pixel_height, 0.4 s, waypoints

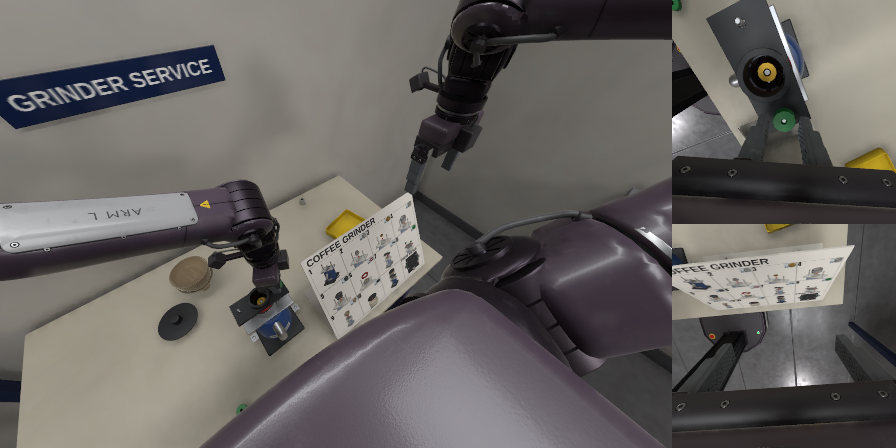R 192 287 365, 0 100 0, 79 0 62, 110. L -150 525 245, 0 100 0, -19 0 98, 32. Base. Camera 751, 0 77 63, 100 0 0

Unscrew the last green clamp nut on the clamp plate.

R429174464 L275280228500610499500 B500500500
